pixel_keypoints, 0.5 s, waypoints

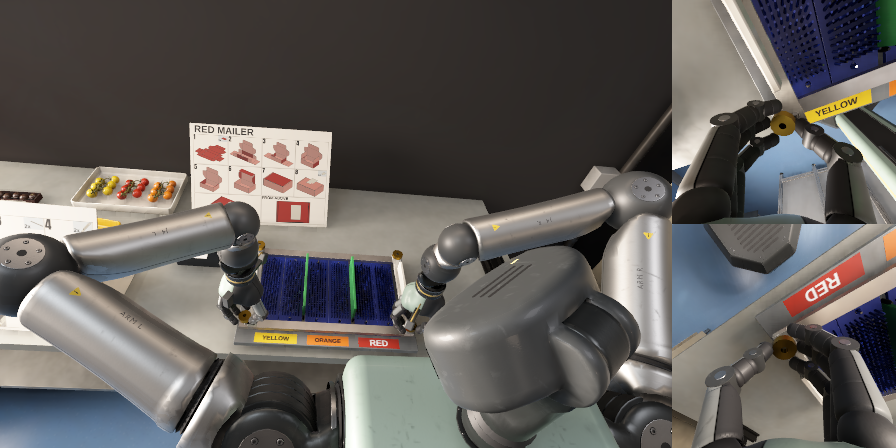R 181 240 884, -10 70 70, -88 -39 26, 26, tips 0 -22 146, 23 13 145, 0 22 148, -23 12 145. L -210 210 853, -11 71 69, 89 39 -26, 26, tips 0 21 145, 23 -11 145, 0 -23 147, -23 -11 145. Base. Camera 806, 11 -72 -68

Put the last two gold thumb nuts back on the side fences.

R587603497583640516564652480t500494499i500510501m500503499r500511501 L404587498420627518396639479t500506499i500488501m500496500r500489501 B500500500
